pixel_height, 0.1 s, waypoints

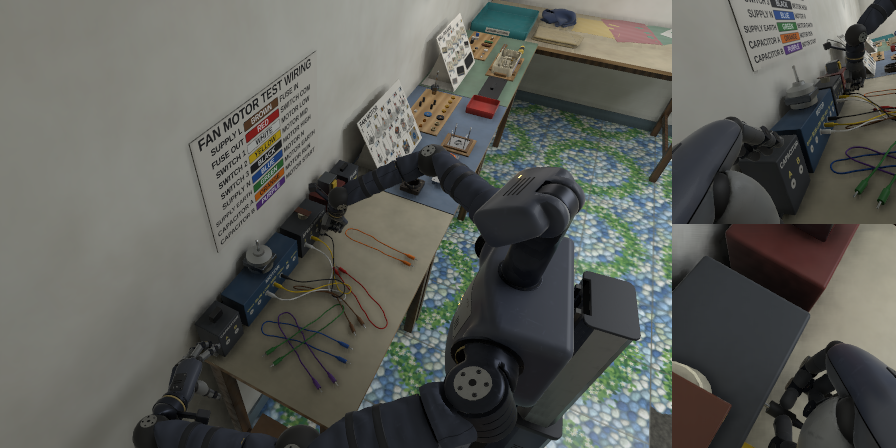R -33 1126 1085, -42 87 -26, 37 43 82, 1, tips 16 35 107, 19 55 108, 7 46 62, -10 43 56, -22 42 51. L -282 1013 509, 36 80 48, 13 47 -87, 96, tips 15 12 123, 21 -106 124, 4 -106 125, -13 -107 122, -28 -104 102. Camera 1166, 1 70 71, 100 -1 0

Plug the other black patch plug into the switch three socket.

R322233040500500500499t503520487i505481485m500500500r500500500l500500500 L215370152500499500500
